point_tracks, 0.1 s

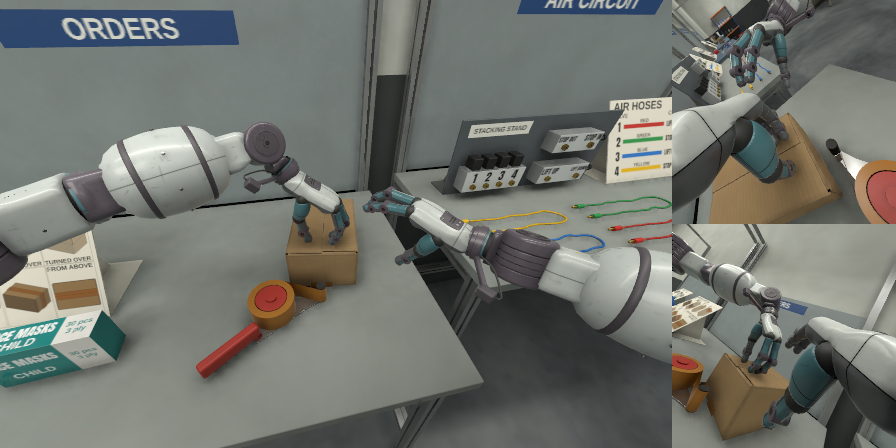R 114 22 586, -62 24 75, -50 -85 -14, 119, tips 21 -12 152, 30 131 152, 5 131 153. L -39 31 648, -1 79 61, -100 -2 1, 39, tips 21 -28 153, 30 -87 154, 6 -88 154. Base. Head 0 38. Camera 566, 0 -79 -61
0: (434.1, 219.4, 0.496)
1: (400.3, 258.4, 0.596)
2: (371.0, 205.9, 0.577)
3: (0.021, -0.012, 0.152)
4: (0.030, 0.131, 0.152)
5: (0.005, 0.131, 0.153)
10: (317.9, 193.7, 0.574)
11: (307.5, 235.2, 0.648)
12: (331.2, 235.6, 0.648)
13: (0.021, -0.028, 0.153)
14: (0.030, -0.087, 0.154)
15: (0.006, -0.088, 0.154)
base: (0.000, 0.000, 0.000)
head: (-0.002, 0.663)

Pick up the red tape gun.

0: (426.8, 223.6, 0.481)
1: (396.1, 268.5, 0.572)
2: (363.3, 214.3, 0.566)
3: (0.021, -0.019, 0.149)
4: (0.030, 0.134, 0.151)
5: (0.006, 0.135, 0.152)
10: (318.0, 197.9, 0.581)
11: (306.6, 238.4, 0.655)
12: (331.5, 239.0, 0.655)
13: (0.022, -0.028, 0.153)
14: (0.030, -0.093, 0.155)
head: (0.000, 0.663)
